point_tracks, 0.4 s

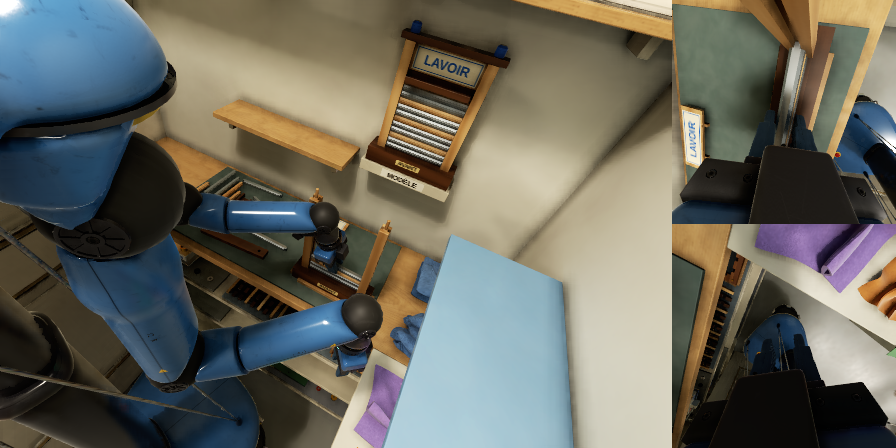R 11 318 706, -16 70 70, 21 72 -67, 26. L -2 118 902, 12 59 80, -47 74 -48, 24. Base. Camera 1696, 15 -70 -70
0: (349.8, 339.8, 0.621)
1: (337.7, 352.4, 0.721)
2: (342.1, 373.1, 0.690)
10: (328.6, 241.0, 0.806)
11: (330.6, 269.7, 0.891)
12: (337.7, 257.5, 0.913)
base: (0.000, 0.000, 0.000)

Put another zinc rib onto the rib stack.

10: (322.4, 241.2, 0.772)
11: (324.9, 271.0, 0.857)
12: (332.5, 258.3, 0.878)
